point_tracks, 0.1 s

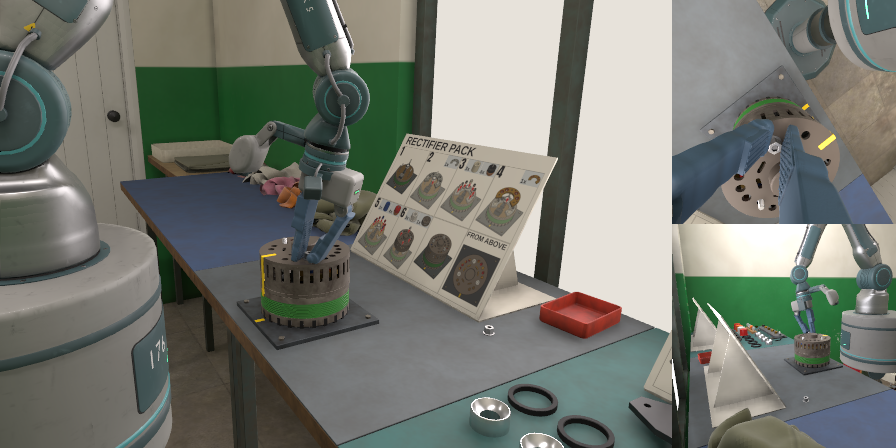R -52 45 828, -23 90 37, -88 -35 31, 13. Camera 399, 0 -96 -27
0: (318.7, 180.1, 0.784)
1: (310.9, 255.7, 0.823)
2: (292.6, 247.9, 0.833)

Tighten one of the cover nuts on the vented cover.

0: (316.7, 181.1, 0.783)
1: (308.2, 255.9, 0.824)
2: (293.8, 248.5, 0.836)
